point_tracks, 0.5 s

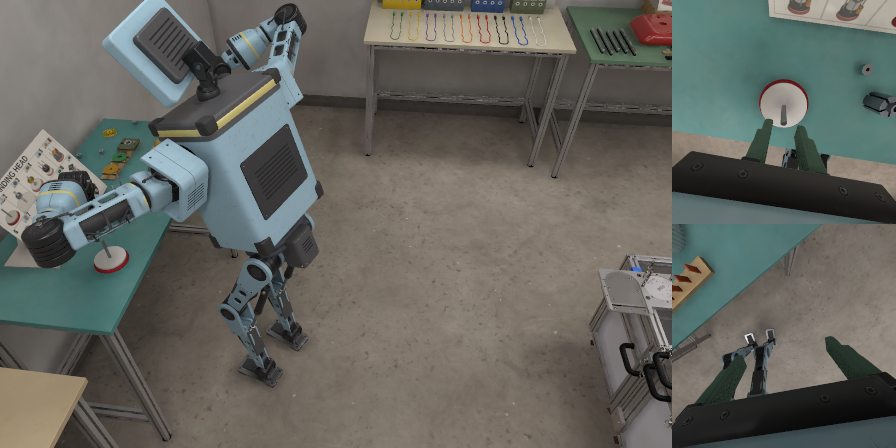R -424 -420 2050, 2 73 69, 50 -60 63, 110. L -756 31 1653, 2 72 69, 18 -69 71, 32. Base. Camera 2107, -2 -72 -70
0: (222.8, 89.2, 1.968)
1: (217.3, 124.6, 2.009)
2: (237.9, 109.0, 2.091)
10: (84.3, 204.6, 1.569)
11: (101.6, 227.1, 1.671)
12: (93.4, 238.4, 1.635)
base: (0.000, 0.000, 0.000)

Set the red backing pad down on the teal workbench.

0: (222.8, 89.0, 1.967)
1: (217.2, 124.4, 2.009)
2: (237.8, 108.9, 2.091)
10: (89.6, 214.6, 1.599)
11: (106.3, 236.1, 1.701)
12: (98.4, 247.4, 1.664)
